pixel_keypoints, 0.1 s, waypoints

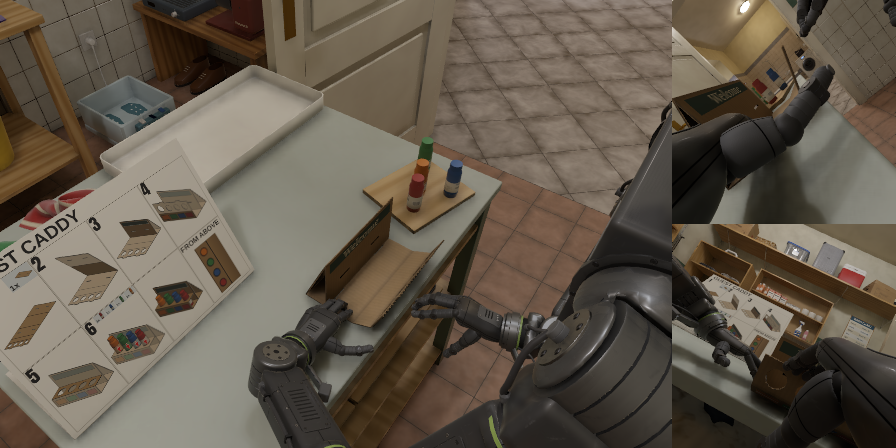R 167 186 918, -73 39 56, -58 -79 -20, 81, tips 12 -11 103, 17 85 105, 4 90 105, -11 90 102, -23 85 87. L -3 207 982, 21 36 91, -47 85 -23, 33, tips 93 -46 46, 17 -91 103, 3 -93 104, -11 -94 101, -28 -77 91. Base. Camera 838, 1 -69 -72

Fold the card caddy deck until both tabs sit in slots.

R655632505609694505579629504t500500501i500503498m500500500r500500500l499503498 L483648504493682504502654501i505508503m500509503r500499500l500499500 B500500500
